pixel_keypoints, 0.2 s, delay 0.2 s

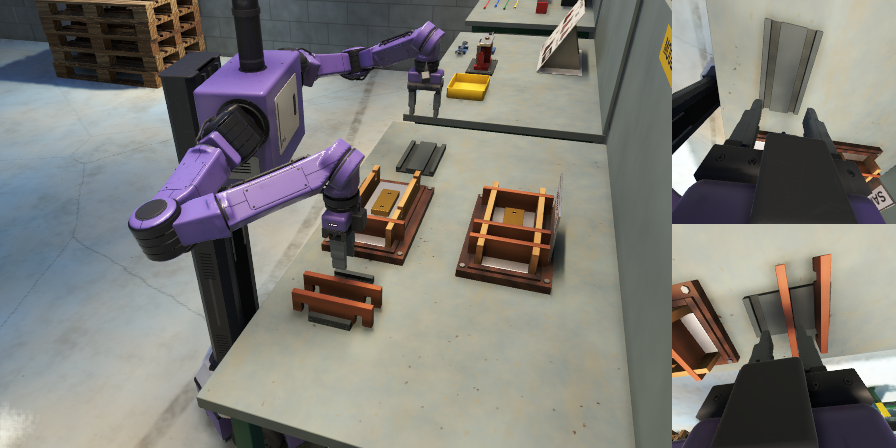R 15 66 1099, 4 83 55, -35 53 -77, 36. L 259 -330 1598, 3 84 55, 94 16 -31, 60. Base. Camera 765, -3 -84 -55

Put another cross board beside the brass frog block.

R503480498509543498500567498 L589272500 B500500500
